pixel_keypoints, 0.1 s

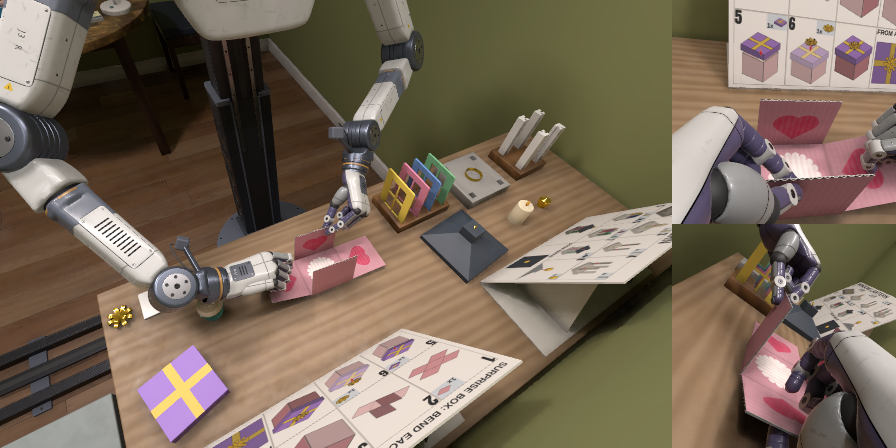R -122 115 727, 38 37 85, 82 -56 -13, 15, tips 17 26 106, 17 68 107, 6 44 75, -10 40 66, -21 39 59. L -16 10 747, -65 72 25, -58 -67 46, 0, tips 16 -43 124, 17 -53 125, 7 -45 62, -10 -42 56, -22 -41 51. Camera 687, 8 -60 -80

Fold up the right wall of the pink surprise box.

R411550483440577486450566487t500500500m500500500r500500500l501500500 L525447500488503504493512504t507468483i506533480m500500500r500500500l501500500
